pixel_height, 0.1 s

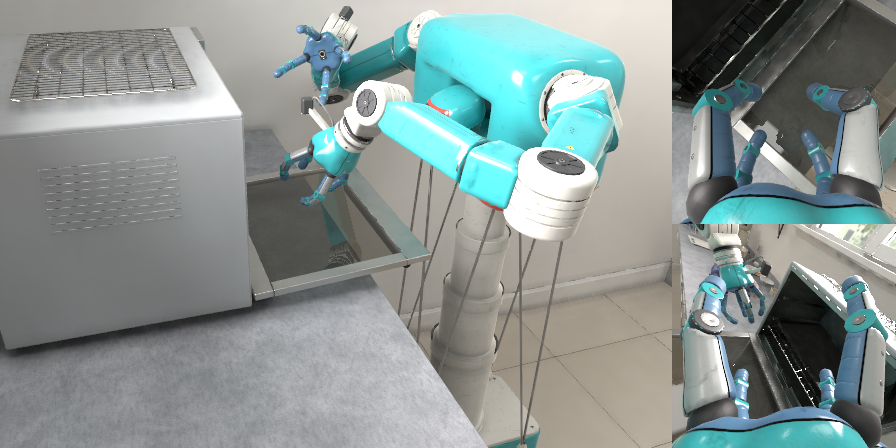R -36 338 1198, -24 7 -97, -92 29 25, 126, tips 0 -73 123, 72 0 123, 0 72 123, -72 0 123. L -39 474 971, -55 77 32, -10 -44 89, 61, tips 0 38 123, 37 0 123, 0 -37 123, -37 0 123. Camera 672, 2 50 87, 100 -3 0

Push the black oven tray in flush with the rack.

R311065334 L305180199500500500546t500527500i528500500m500473500r473500500
